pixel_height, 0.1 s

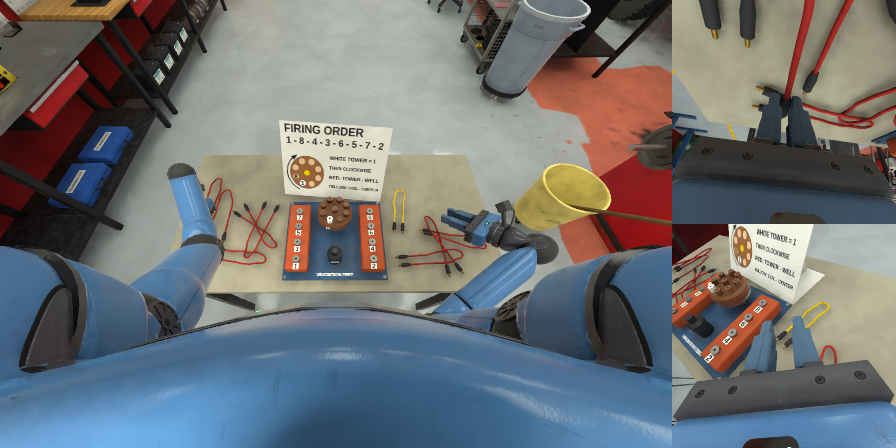R 350 609 339, -61 44 66, 73 0 68, 23. L -485 766 369, 2 91 -42, 100 0 3, 13. Base. Head 0 63. Camera 832, 0 89 45, 100 0 0

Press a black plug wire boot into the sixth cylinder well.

R447215222 L208228067501500500487 B500500500
